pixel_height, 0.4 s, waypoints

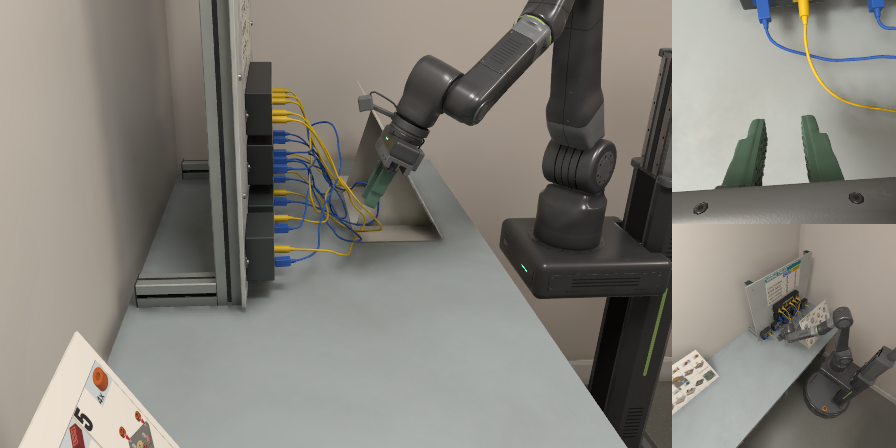R 70 430 1100, -43 90 -3, -9 0 100, 26. Base. Camera 613, 1 40 92, 100 -2 0

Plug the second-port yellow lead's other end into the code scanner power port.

done
